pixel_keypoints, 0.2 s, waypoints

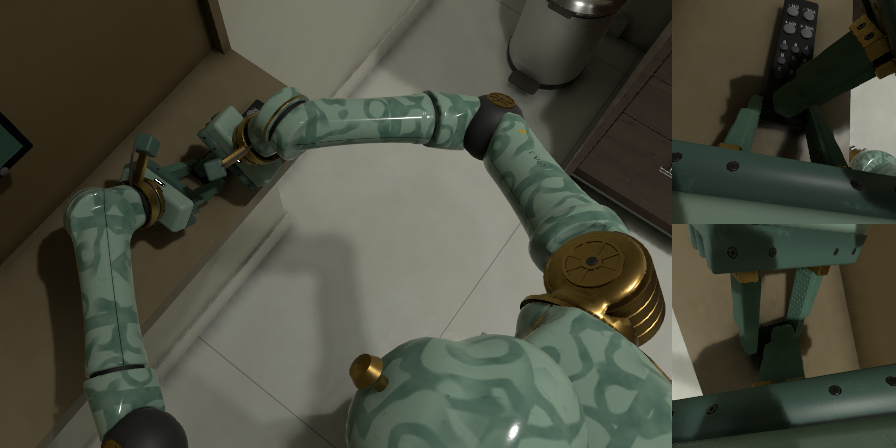R -198 -86 942, -67 20 71, -61 -69 -38, 0. L -205 -73 958, 45 -32 83, 80 56 -22, 44. Camera 887, -1 -35 -94

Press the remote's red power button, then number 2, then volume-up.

R413376493373418494364403494 L313462501381443502354413500
